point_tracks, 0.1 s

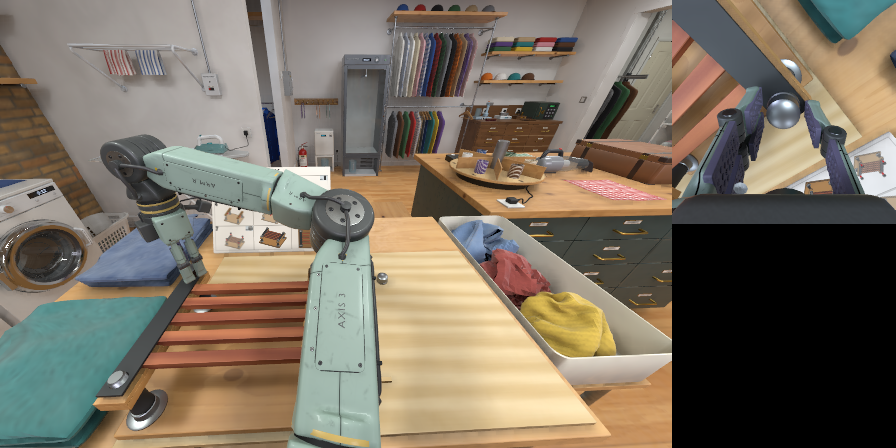R -335 97 510, 0 85 52, -78 -32 53, 40. Base. Camera 511, 0 -85 -52
0: (167.0, 220.5, 0.447)
1: (193.7, 271.6, 0.494)
2: (182.4, 260.3, 0.526)
base: (0.000, 0.000, 0.000)

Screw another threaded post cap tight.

0: (166.9, 221.3, 0.447)
1: (199.6, 267.9, 0.505)
2: (176.6, 264.3, 0.515)
